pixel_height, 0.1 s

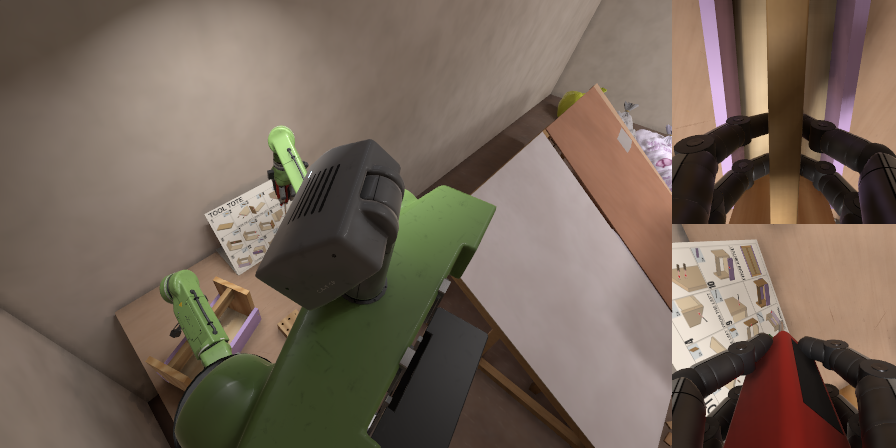R -165 789 866, -7 99 11, 44 13 -89, 17, tips 23 -15 144, 18 18 146, -18 15 145, -18 -17 145. L -390 994 444, -1 100 0, -91 -1 41, 11, tips 19 13 146, 18 -13 145, -18 -13 146, -18 14 146. Base. Camera 1158, 3 74 68, 100 -3 0

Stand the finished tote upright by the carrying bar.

R283194370500500500485t496532480i500450464m500455466r500547465 L204327164500500500494t500501500r500500500 B500500500
